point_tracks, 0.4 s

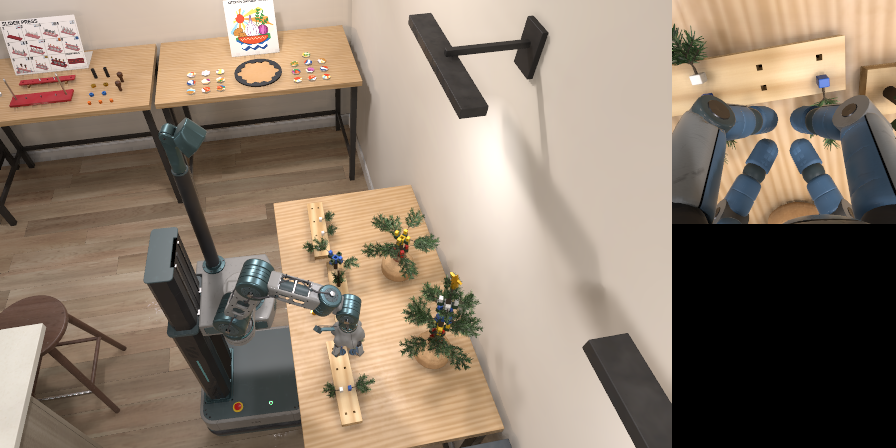R 38 416 1635, 0 63 78, 69 -57 45, 23, tips 0 -21 157, 21 0 157, 0 21 158, -21 0 158. Base. Camera 1665, -1 -63 -77
0: (346.9, 329.8, 1.541)
1: (342.0, 350.1, 1.625)
2: (350.5, 341.5, 1.645)
3: (0.000, -0.021, 0.157)
4: (0.021, 0.000, 0.157)
5: (0.000, 0.021, 0.158)
6: (-0.021, 0.000, 0.158)
base: (0.000, 0.000, 0.000)

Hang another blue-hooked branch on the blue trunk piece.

0: (348.3, 360.8, 1.507)
1: (344.3, 380.9, 1.589)
2: (351.5, 370.6, 1.611)
